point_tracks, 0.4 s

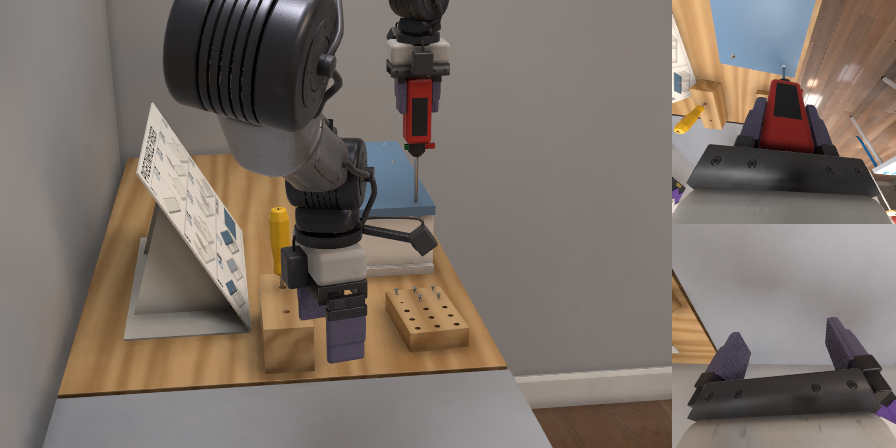R -6 110 1060, 2 93 36, 31 33 -89, 94. L 134 -198 1636, 1 93 36, 99 -6 11, 42. Base. Camera 1477, -1 -93 -36
0: (327.1, 220.9, 1.017)
1: (313.8, 304.3, 1.111)
2: (346.0, 350.1, 1.009)
10: (417.2, 29.4, 1.594)
11: (434.5, 101.7, 1.640)
12: (397.6, 103.3, 1.633)
base: (0.000, 0.000, 0.000)

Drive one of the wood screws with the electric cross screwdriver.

0: (327.0, 220.8, 1.016)
1: (313.7, 304.4, 1.109)
2: (346.1, 350.1, 1.008)
10: (418.3, 36.3, 1.596)
11: (432.3, 108.3, 1.643)
12: (401.2, 109.5, 1.638)
